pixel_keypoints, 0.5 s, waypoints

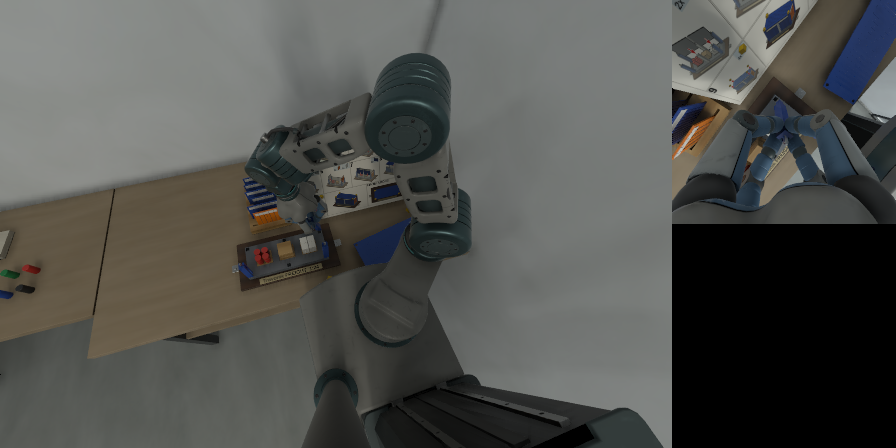R -73 -13 722, 23 40 89, 18 88 -45, 9, tips 0 -14 157, 14 0 156, 0 14 157, -14 0 157. Base. Head -17 62. Camera 785, 0 -47 -88

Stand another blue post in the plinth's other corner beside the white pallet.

R461469527475492521477502527t500522486i469500477m500467476r532500477 B500500500 E501500
